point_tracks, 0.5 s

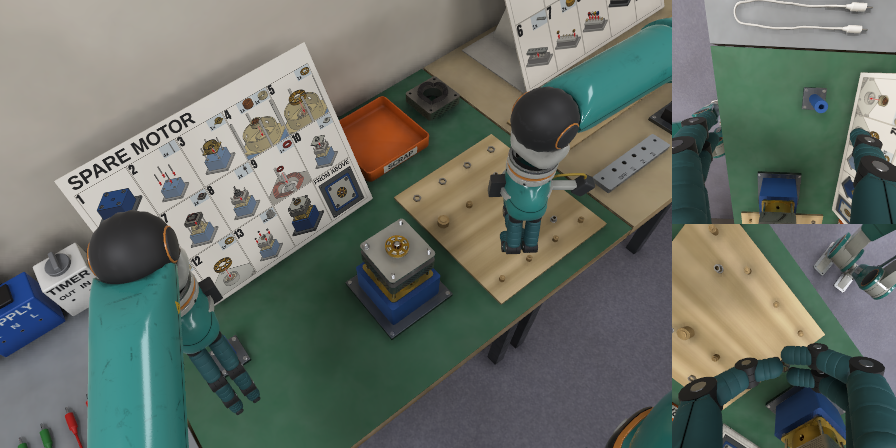R 261 14 786, 11 56 82, -4 83 -56, 0, tips 0 -10 130, 12 6 130, -12 9 131. L -149 155 652, 11 56 82, -56 -64 52, 126, tips 0 76 146, 12 -74 147, -12 -74 147. Base. Camera 778, -11 -56 -82
0: (525.0, 182.1, 0.687)
1: (509.4, 226.9, 0.791)
2: (511.4, 238.2, 0.780)
3: (0.000, -0.010, 0.130)
4: (0.012, 0.006, 0.130)
5: (-0.012, 0.009, 0.131)
10: (179.7, 306.9, 0.554)
11: (189.3, 305.8, 0.690)
12: (242.0, 396.9, 0.615)
13: (0.000, 0.076, 0.146)
14: (0.012, -0.074, 0.147)
15: (-0.012, -0.074, 0.147)
base: (0.000, 0.000, 0.000)

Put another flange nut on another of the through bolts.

0: (448.8, 181.2, 0.625)
1: (442.2, 229.5, 0.730)
2: (444.3, 241.9, 0.718)
3: (0.000, -0.007, 0.128)
4: (0.012, 0.005, 0.130)
5: (-0.012, 0.006, 0.130)
10: (179.7, 306.9, 0.553)
11: (189.4, 305.8, 0.690)
12: (242.0, 396.8, 0.614)
